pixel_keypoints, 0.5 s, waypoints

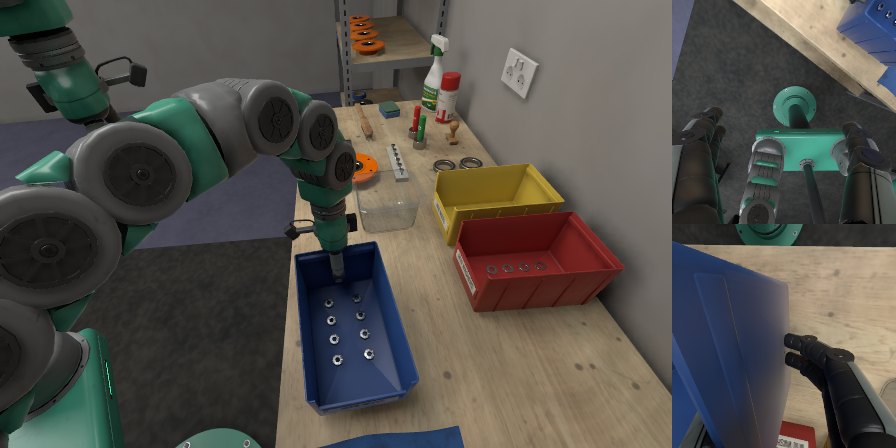R 3 99 602, 10 81 57, -14 -56 82, 0, tips 0 -7 145, 12 7 146, -12 7 146. L -308 -82 451, 8 71 70, 54 56 -63, 126, tips 0 75 145, 12 -74 147, -12 -74 147. Camera 1484, -8 -71 -70

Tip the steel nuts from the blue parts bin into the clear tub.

R493463445501551444499539454t500530479i500477487m500477487 L240294500
